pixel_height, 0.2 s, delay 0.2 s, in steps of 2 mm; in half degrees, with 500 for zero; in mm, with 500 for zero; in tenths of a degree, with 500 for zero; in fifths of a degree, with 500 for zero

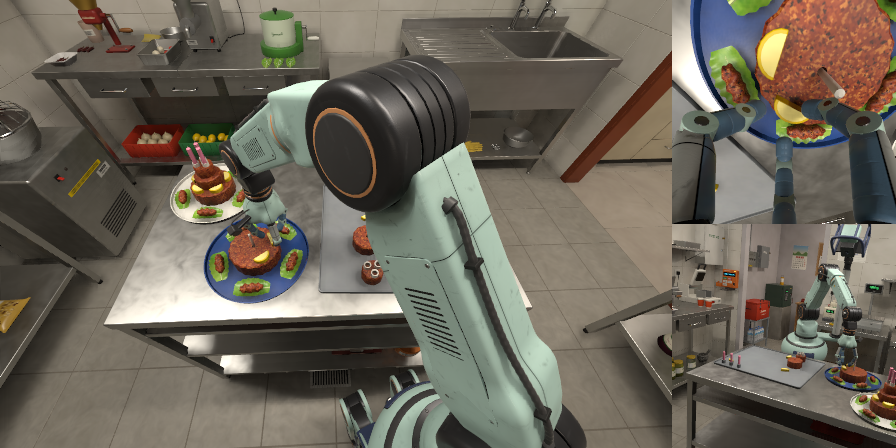R -167 553 406, 0 100 0, -48 0 88, 39, tips 0 -28 147, 24 14 147, -24 14 146. Base. Head -20 52. Camera 1497, 0 78 62, 100 0 0

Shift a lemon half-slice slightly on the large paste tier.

R273237464500500500503t500499500i502501500m498501500 B500500500
